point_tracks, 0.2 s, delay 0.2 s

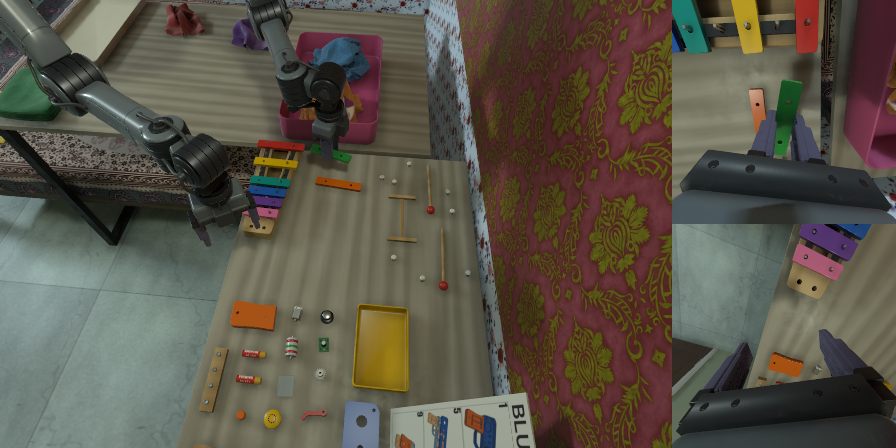R -218 11 798, 0 55 84, 91 -34 22, 94. L -15 -193 1012, 1 55 84, 41 -77 50, 24. Base. Camera 1618, 0 -55 -84
0: (214.8, 193.1, 0.698)
1: (203.1, 238.1, 0.786)
2: (256.4, 219.1, 0.811)
10: (328.3, 114.2, 0.912)
11: (332.7, 144.3, 1.023)
12: (325.8, 155.4, 1.001)
base: (0.000, 0.000, 0.000)

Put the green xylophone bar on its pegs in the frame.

0: (214.8, 193.1, 0.698)
1: (203.1, 238.1, 0.785)
2: (256.4, 219.2, 0.811)
10: (302.9, 116.5, 0.898)
11: (307.5, 149.9, 1.003)
12: (304.8, 155.2, 0.993)
